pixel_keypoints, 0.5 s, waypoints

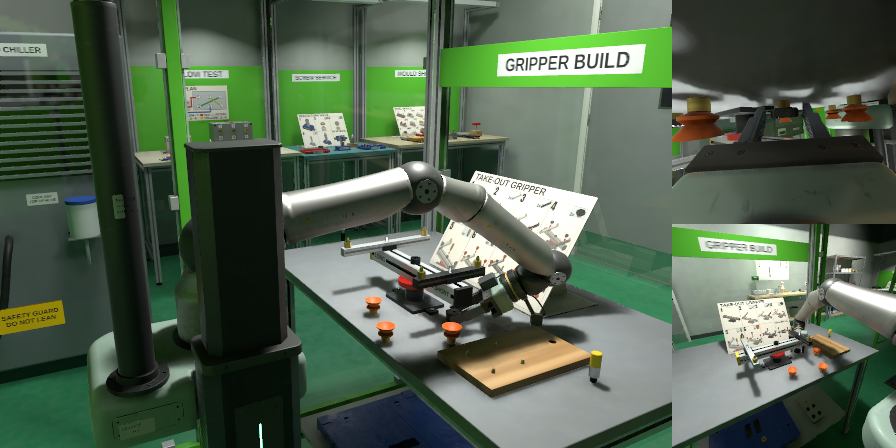R 268 198 1172, -83 47 30, -20 25 -95, 52. Base. Camera 518, -1 -97 -26

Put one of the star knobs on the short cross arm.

R668596499618627484619636516 B500500500
